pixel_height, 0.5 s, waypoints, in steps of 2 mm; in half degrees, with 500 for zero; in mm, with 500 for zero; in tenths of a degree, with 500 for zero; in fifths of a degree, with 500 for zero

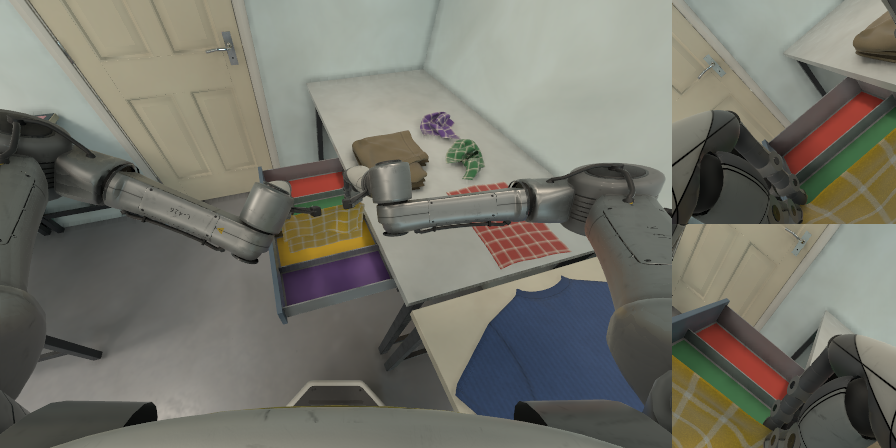R 43 516 491, -4 99 16, -35 -16 92, 0, tips 17 40 135, 24 53 135, 7 59 136, -11 51 131. L -133 517 444, -5 99 16, 16 17 -97, 0, tips 18 -45 134, 27 -55 136, 6 -54 135, -11 -51 132. Base. Head 0 52. Camera 1470, 0 79 62, 100 0 0

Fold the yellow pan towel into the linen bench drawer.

R354209476497500499500t504534485i496482491m499487494r500500500 L287223476497500500500t503470485i493519491m499510494 B500500500
